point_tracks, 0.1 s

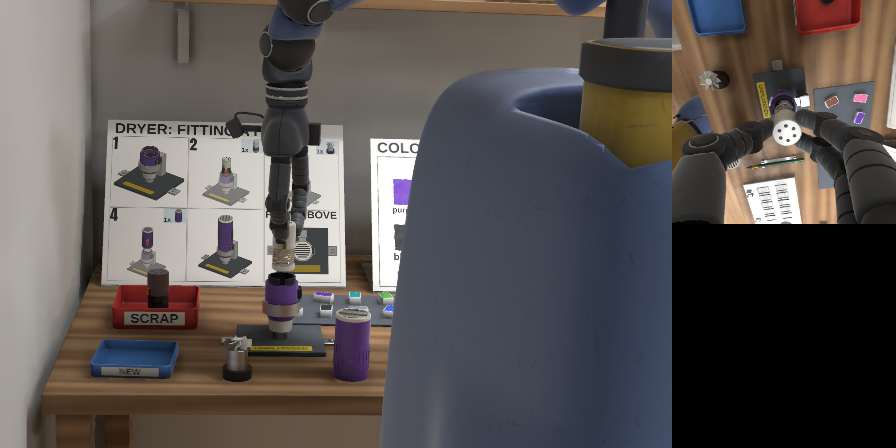R -76 1 1636, -3 96 28, 12 -27 95, 21, tips 0 -22 176, 15 21 177, -15 22 178. Camera 584, 4 -97 -24
0: (284.7, 143.2, 1.602)
1: (280.5, 227.6, 1.616)
2: (285.3, 219.9, 1.655)
3: (0.000, -0.022, 0.176)
4: (0.015, 0.021, 0.177)
5: (-0.015, 0.022, 0.178)

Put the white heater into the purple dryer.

0: (284.5, 144.1, 1.603)
1: (281.3, 227.1, 1.624)
2: (284.4, 222.1, 1.649)
3: (0.000, 0.001, 0.166)
4: (0.015, 0.003, 0.170)
5: (-0.015, 0.001, 0.170)
